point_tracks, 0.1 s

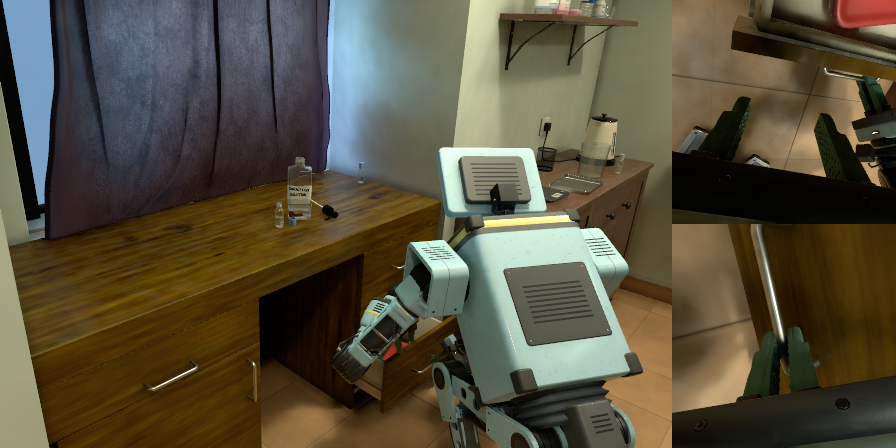R 384 536 2034, -69 56 46, -52 -83 22, 10. L 242 418 1822, 13 87 47, 67 -43 60, 60. Base. Camera 1399, 4 -93 -36
0: (458.4, 347.2, 1.978)
1: (435.9, 364.4, 2.030)
2: (431.6, 357.6, 2.037)
10: (402.0, 315.9, 1.765)
11: (411.2, 336.6, 1.846)
12: (397.6, 349.7, 1.798)
base: (0.000, 0.000, 0.000)

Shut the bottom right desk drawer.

0: (453.3, 344.9, 1.992)
1: (430.5, 360.9, 2.047)
2: (427.6, 356.4, 2.051)
10: (401.9, 315.9, 1.765)
11: (411.2, 336.6, 1.846)
12: (397.6, 349.7, 1.798)
